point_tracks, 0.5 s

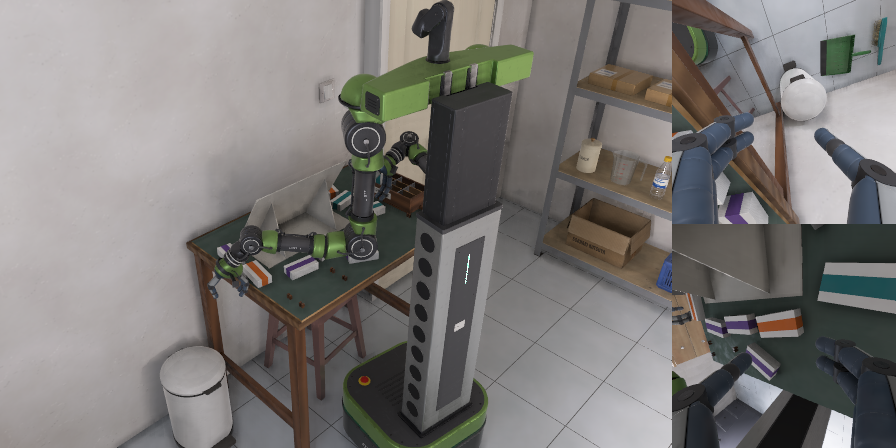R 142 -113 2367, -41 89 17, 60 12 79, 69, tips 0 -44 145, 12 42 146, -12 42 146. L -357 228 2082, -12 75 65, -94 13 -32, 65, tips 0 42 146, 12 -40 146, -12 -40 147. Base. Camera 2168, 0 -83 -55
0: (386.1, 164.1, 2.346)
1: (366.0, 191.2, 2.332)
2: (379.0, 194.9, 2.402)
3: (0.000, -0.044, 0.145)
4: (0.012, 0.042, 0.146)
5: (-0.012, 0.042, 0.146)
10: (227.7, 266.0, 2.004)
11: (214.6, 293.7, 2.069)
12: (240.1, 289.4, 2.096)
13: (0.000, 0.042, 0.146)
14: (0.012, -0.040, 0.146)
15: (-0.012, -0.040, 0.147)
base: (0.000, 0.000, 0.000)

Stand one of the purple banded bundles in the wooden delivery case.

0: (390.5, 191.9, 2.239)
1: (373.0, 223.0, 2.232)
2: (373.4, 215.9, 2.317)
3: (0.000, -0.043, 0.145)
10: (227.7, 266.0, 2.004)
11: (214.6, 293.7, 2.069)
12: (240.2, 289.4, 2.096)
14: (0.012, -0.041, 0.146)
